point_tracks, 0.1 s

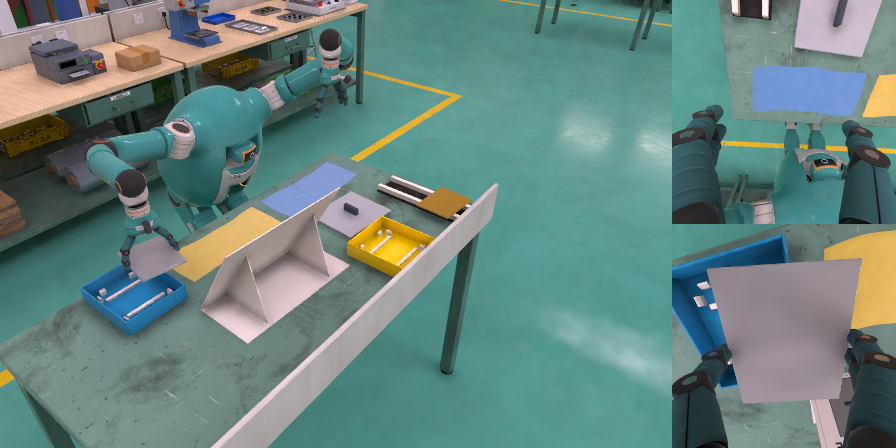R -516 89 1494, 0 82 58, 75 -38 54, 124, tips 0 -66 146, 12 75 146, -12 75 146. L -19 -413 1907, 0 82 57, -61 45 -65, 126, tips 0 75 145, 12 -74 147, -12 -74 147. Base. Camera 1052, 0 -82 -57
0: (139.7, 219.4, 1.425)
1: (123.8, 266.0, 1.456)
2: (172.6, 244.5, 1.533)
3: (0.000, -0.066, 0.146)
4: (0.012, 0.075, 0.146)
5: (-0.012, 0.075, 0.146)
10: (329.5, 73.0, 1.839)
11: (316.6, 112.8, 1.860)
12: (342.2, 100.0, 1.955)
13: (0.000, 0.075, 0.145)
14: (0.012, -0.074, 0.147)
15: (-0.012, -0.074, 0.147)
base: (0.000, 0.000, 0.000)

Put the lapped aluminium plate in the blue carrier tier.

0: (123.6, 228.6, 1.410)
1: (111.7, 275.8, 1.438)
2: (154.1, 253.6, 1.518)
3: (0.000, -0.029, 0.148)
4: (0.012, 0.043, 0.153)
5: (-0.012, 0.054, 0.152)
10: (329.5, 72.9, 1.839)
11: (316.6, 112.7, 1.860)
12: (342.2, 99.9, 1.955)
